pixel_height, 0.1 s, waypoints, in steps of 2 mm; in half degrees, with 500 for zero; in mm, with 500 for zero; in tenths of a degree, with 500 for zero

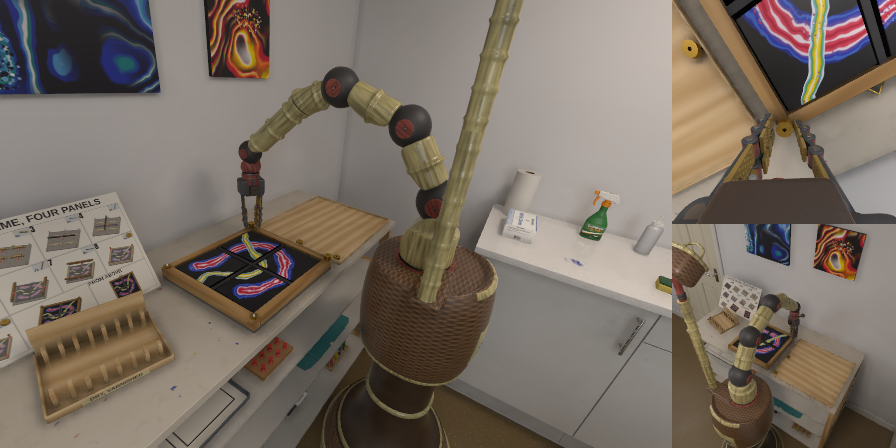R -274 586 1129, 0 100 -1, -85 0 -53, 33. Base. Camera 1515, 5 45 89, 99 -10 0

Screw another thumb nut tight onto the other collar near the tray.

R251220464500476500480 B500500500
